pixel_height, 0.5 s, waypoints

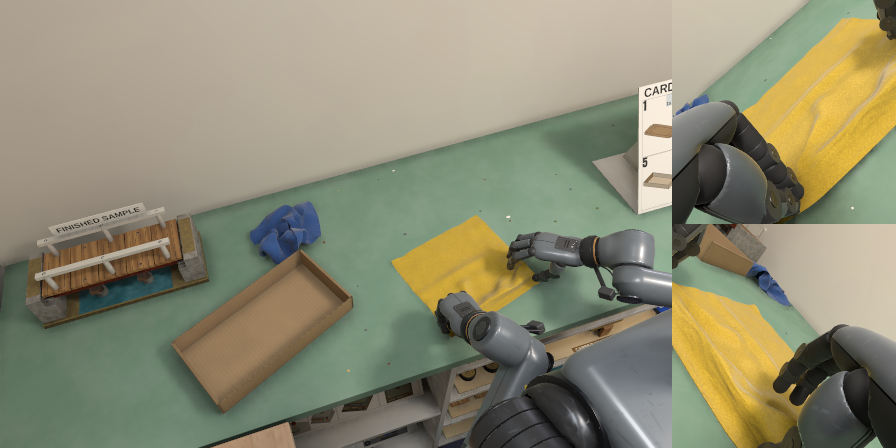R 348 999 667, -33 93 17, -83 -37 42, 44, tips 17 16 123, 26 77 125, 6 77 125, -15 77 121. L 183 996 534, -4 99 10, 34 11 -93, 0, tips 14 -40 124, 23 -46 123, 6 -53 125, -13 -48 121. Camera 1027, -5 77 63, 100 7 0

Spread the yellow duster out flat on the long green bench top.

R524268027500500500501t500499501i500500500m500499500r500500500 L457326024503500501500t504482493i499507497m500505497r500500500
